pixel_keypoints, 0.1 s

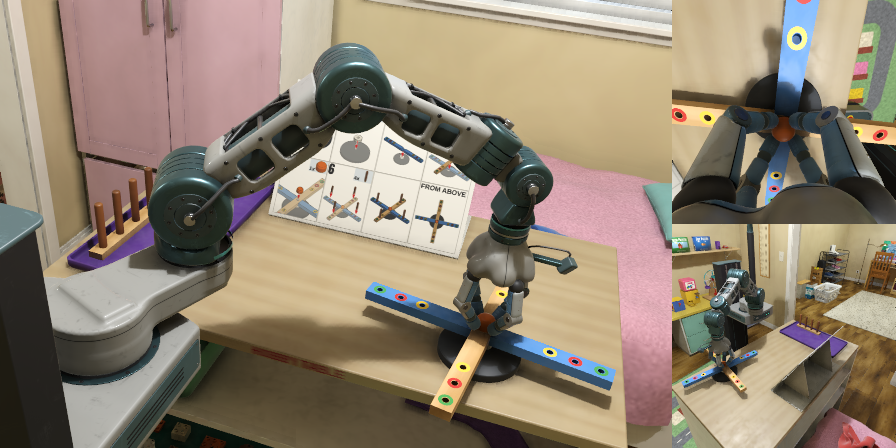R 246 153 1129, -9 85 52, -91 15 -39, 26, tips 0 -23 157, 22 0 157, 0 21 157, -22 0 157. Base. Camera 773, 7 -85 -51

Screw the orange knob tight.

R663546499655634497640639502t500509496i487497494m500490496r513497494 B500500500
